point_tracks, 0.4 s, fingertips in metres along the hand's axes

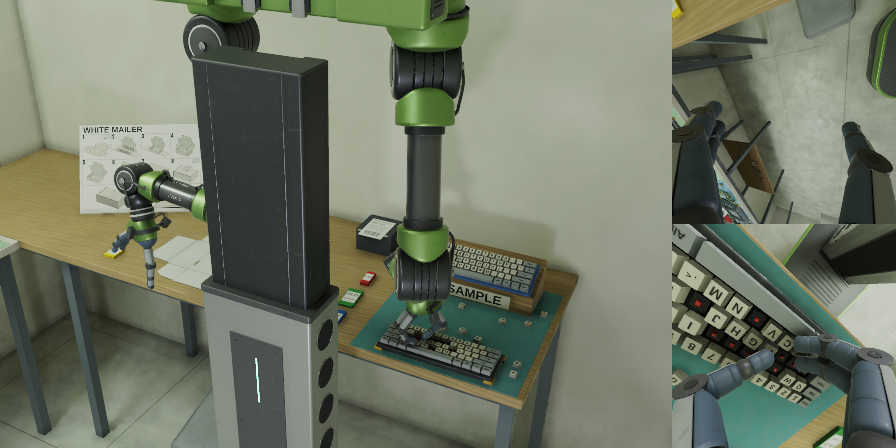R 204 290 1821, -10 90 43, -95 5 -31, 19, tips 0 -18 128, 12 18 131, -12 18 131. L -514 103 1865, -33 76 56, 67 60 -43, 126, tips 0 75 145, 12 -74 147, -12 -74 147. Base. Camera 1933, 0 -89 -47
0: (424.0, 298.4, 1.769)
1: (423.9, 338.7, 1.827)
2: (409.6, 340.2, 1.815)
3 thumb: (0.000, -0.018, 0.128)
4 index: (0.012, 0.018, 0.131)
5 middle: (-0.012, 0.018, 0.131)
10: (142.2, 227.6, 1.798)
11: (149.6, 281.6, 1.833)
12: (118.2, 245.7, 1.897)
13 thumb: (0.000, 0.075, 0.145)
14 index: (0.012, -0.074, 0.147)
15 middle: (-0.012, -0.074, 0.147)
base: (0.000, 0.000, 0.000)

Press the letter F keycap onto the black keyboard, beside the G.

0: (431.0, 294.7, 1.774)
1: (433.6, 334.8, 1.834)
2: (414.2, 336.1, 1.821)
3 thumb: (0.000, -0.028, 0.131)
4 index: (0.012, 0.024, 0.131)
5 middle: (-0.012, 0.024, 0.131)
10: (142.2, 227.5, 1.798)
11: (149.5, 281.6, 1.833)
12: (118.1, 245.7, 1.897)
